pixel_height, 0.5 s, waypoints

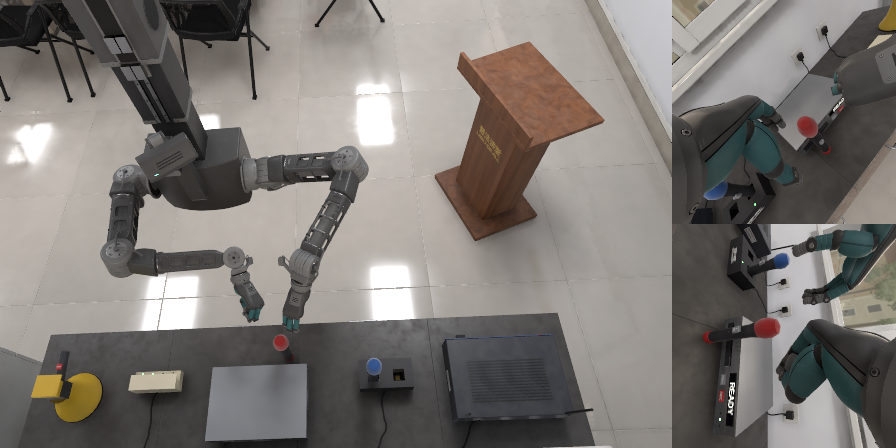R -374 1455 476, -29 75 -59, 81 -13 -57, 0, tips 21 44 80, 18 46 124, 6 44 74, -10 40 66. L -212 1406 476, -1 100 1, 34 -1 94, 76, tips 15 -1 125, 21 -92 126, 4 -92 125, -12 -93 122. Base. Camera 1716, -5 87 50, 100 6 0

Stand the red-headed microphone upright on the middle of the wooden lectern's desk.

R269307210473452533500t500500500i500501501m500500500r500500500 L274333292499515501500t500500500i500500500m500500500r500500500 B500500500
